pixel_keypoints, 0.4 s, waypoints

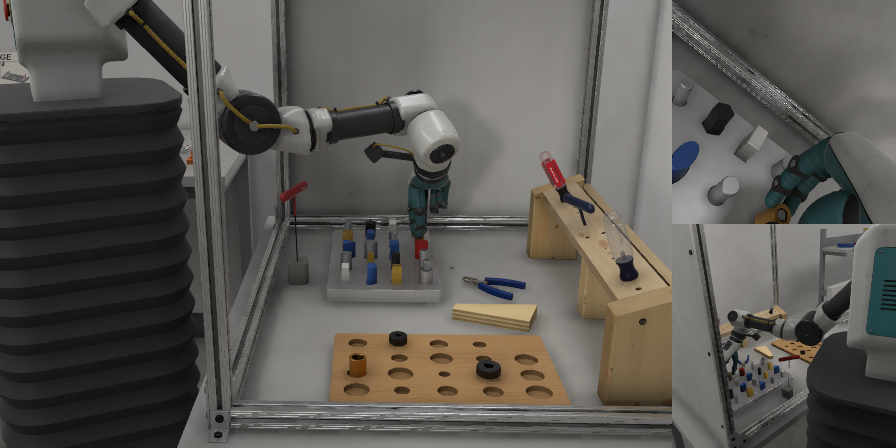R 157 9 1465, 2 95 32, 4 -32 95, 10, tips 16 34 124, 24 57 125, 6 59 125, -10 43 56, -22 42 51. Base. Camera 1315, -1 -95 -32

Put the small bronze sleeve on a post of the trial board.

R583417501582511505581507498t501514496i498494498m500493497r500500500l501499501 B500500500
